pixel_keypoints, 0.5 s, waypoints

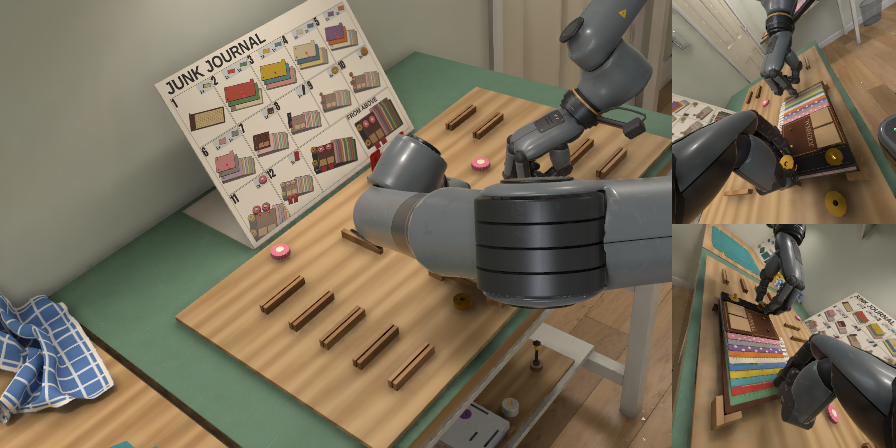R 298 -47 1199, -2 80 60, -99 5 -10, 0, tips 24 44 81, 24 49 125, 6 43 75, -13 40 67. L 165 26 1096, 14 78 61, -35 61 -71, 21, tips 17 -25 124, 25 -63 126, 6 -63 125, -13 -40 67. Base. Camera 1581, -14 -78 -61

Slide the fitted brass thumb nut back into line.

R703353501697454501684455501t500501500i500495498m500500500r500500501 L611423500612536505616519495t500487499i499511499m500510499r500500500 B500500500
